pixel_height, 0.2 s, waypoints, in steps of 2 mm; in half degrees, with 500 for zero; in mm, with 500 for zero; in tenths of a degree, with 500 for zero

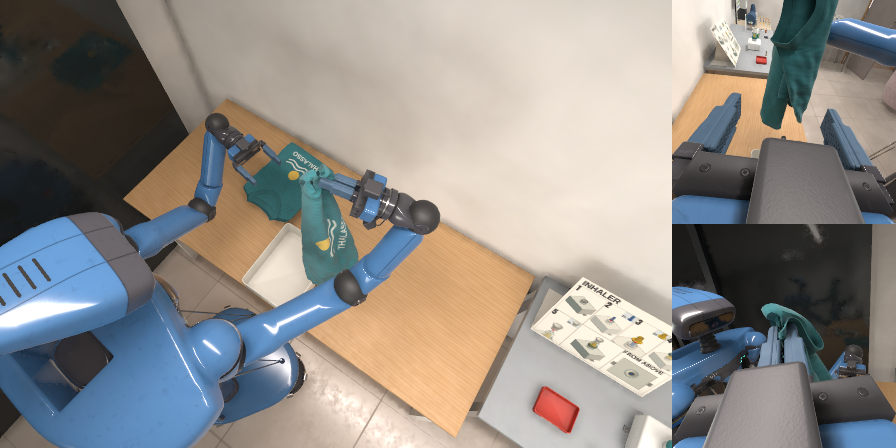R -24 719 434, -93 -22 29, 30 0 96, 8. L -226 1056 671, 72 17 -68, -69 0 -73, 94. Base. Camera 2388, 0 91 42, 100 0 0

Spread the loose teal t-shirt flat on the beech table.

R314179834500495500499 L260163686499503499500
